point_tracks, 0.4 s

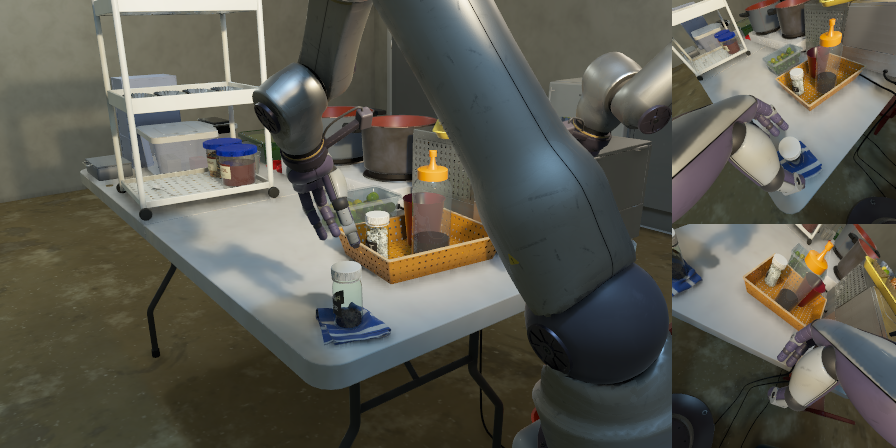R 369 4 975, 12 98 14, -43 -7 90, 43, tips 16 21 137, 25 81 138, 6 82 138, -15 83 134. L 16 12 898, 38 89 25, 20 19 -96, 75, tips 17 -5 137, 27 -97 138, 6 -97 138, -16 -98 134. Camera 481, -3 -95 -32
0: (548.6, 154.1, 0.959)
1: (568.9, 226.7, 0.947)
2: (539.7, 223.9, 1.004)
3: (0.016, 0.021, 0.137)
4: (0.025, 0.081, 0.138)
5: (0.006, 0.082, 0.138)
6: (-0.015, 0.083, 0.134)
10: (314.8, 159.7, 0.868)
11: (352.1, 237.0, 0.853)
12: (339.0, 224.6, 0.944)
13: (0.017, -0.005, 0.137)
14: (0.027, -0.097, 0.138)
15: (0.006, -0.097, 0.138)
16: (-0.016, -0.098, 0.134)

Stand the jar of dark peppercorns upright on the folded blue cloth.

0: (548.6, 154.0, 0.958)
1: (568.8, 226.7, 0.947)
2: (539.7, 223.8, 1.003)
3: (0.016, 0.022, 0.137)
5: (0.005, 0.082, 0.138)
10: (319.1, 131.1, 0.810)
11: (360.2, 211.8, 0.784)
12: (347.1, 205.5, 0.878)
13: (0.016, -0.005, 0.137)
15: (0.005, -0.097, 0.138)
